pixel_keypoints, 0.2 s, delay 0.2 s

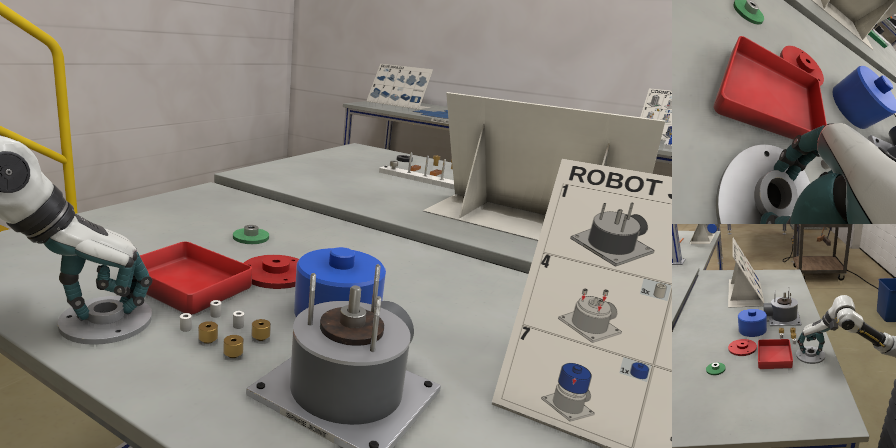R -307 108 718, -8 94 33, 82 -13 56, 38, tips 15 20 124, 23 73 126, 7 73 125, -10 43 56, -22 42 51. Base. Camera 387, 8 -94 -33

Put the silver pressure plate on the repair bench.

R264492500250625503290614497t500499500i499500500m500501500r500499500l501499501 B500500500
